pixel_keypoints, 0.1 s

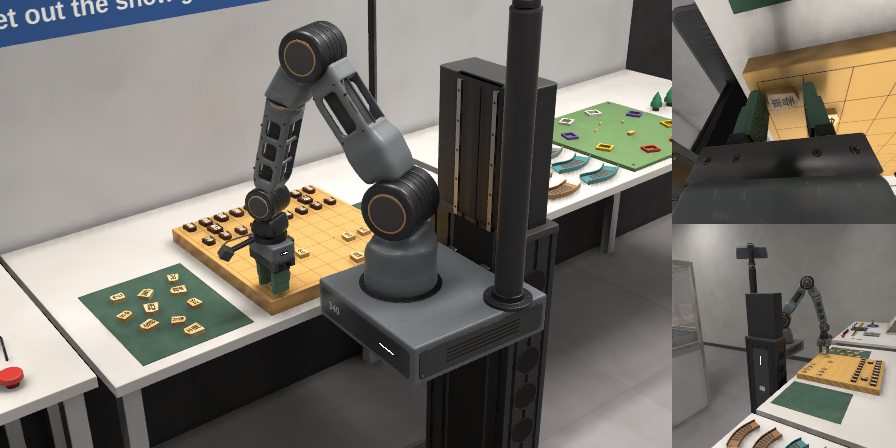R -131 121 1859, 3 90 44, -60 -33 73, 41. Base. Camera 968, -3 -90 -44

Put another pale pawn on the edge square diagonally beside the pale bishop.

R427494494438579495423563495
